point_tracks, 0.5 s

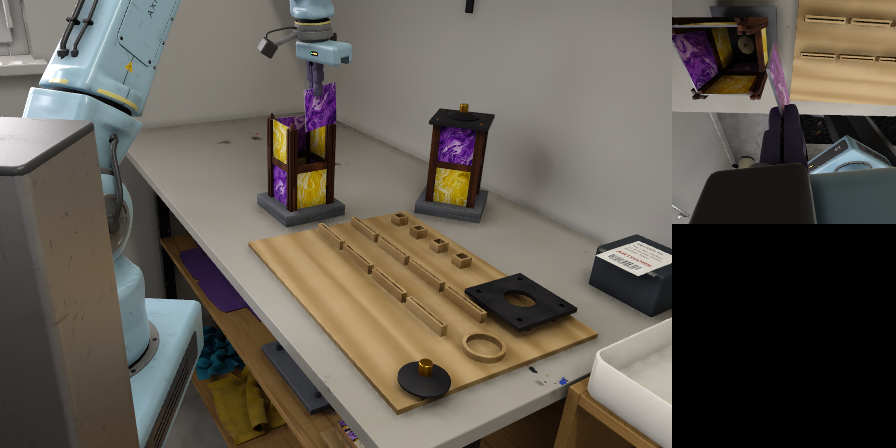R -37 -248 1067, 3 88 47, 70 32 -64, 1. Base. Camera 504, 3 -91 -42
0: (311.8, 18.9, 1.011)
1: (310.9, 86.5, 1.074)
2: (318.6, 88.5, 1.060)
base: (0.000, 0.000, 0.000)

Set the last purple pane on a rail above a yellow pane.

0: (299.5, 11.6, 1.046)
1: (301.4, 77.5, 1.109)
2: (306.6, 79.4, 1.094)
